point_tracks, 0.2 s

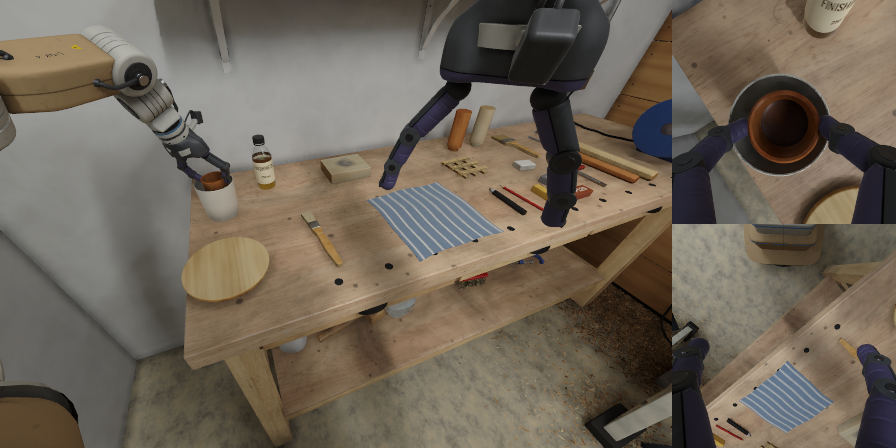R 121 -29 256, 0 77 64, -91 -26 31, 126, tips 0 -74 146, 0 74 147. L -310 -116 682, 10 45 89, 99 7 -15, 56, tips 0 37 146, 0 -36 147. Camera 460, 0 -77 -64
0: (518.3, 38.7, 0.180)
1: (553.9, 210.6, 0.233)
2: (388.2, 175.9, 0.279)
3: (0.000, -0.074, 0.146)
4: (0.000, 0.074, 0.147)
10: (182.9, 142.9, 0.575)
11: (225.7, 177.5, 0.676)
12: (197.9, 176.1, 0.688)
13: (0.000, 0.037, 0.146)
14: (0.000, -0.036, 0.147)

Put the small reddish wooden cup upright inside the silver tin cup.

0: (518.5, 38.4, 0.179)
1: (553.9, 210.6, 0.233)
2: (388.1, 175.7, 0.279)
10: (183.4, 143.7, 0.576)
11: (223.0, 178.2, 0.678)
12: (200.3, 176.9, 0.687)
13: (0.000, 0.036, 0.146)
